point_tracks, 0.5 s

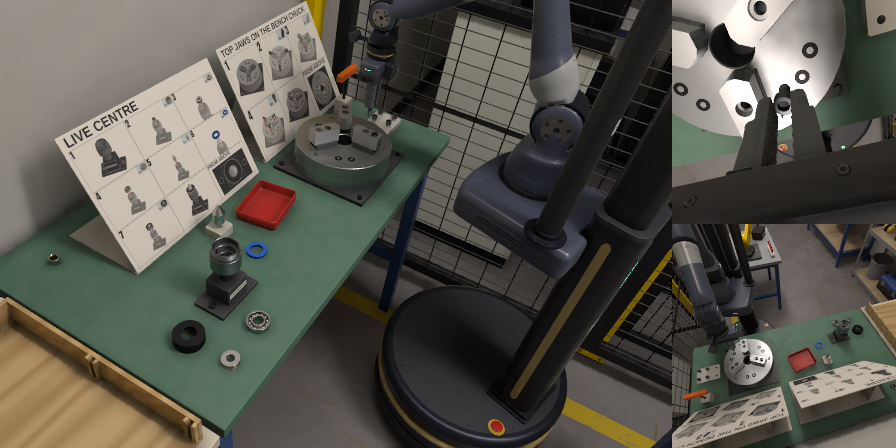R 89 -306 1364, -11 73 68, 48 -56 68, 14. Base. Camera 863, 11 -73 -67
0: (378.5, 55.0, 1.283)
1: (367.6, 102.8, 1.353)
2: (373.5, 97.4, 1.376)
base: (0.000, 0.000, 0.000)

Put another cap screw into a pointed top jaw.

0: (375.4, 67.9, 1.251)
1: (364.7, 116.0, 1.321)
2: (370.1, 110.9, 1.341)
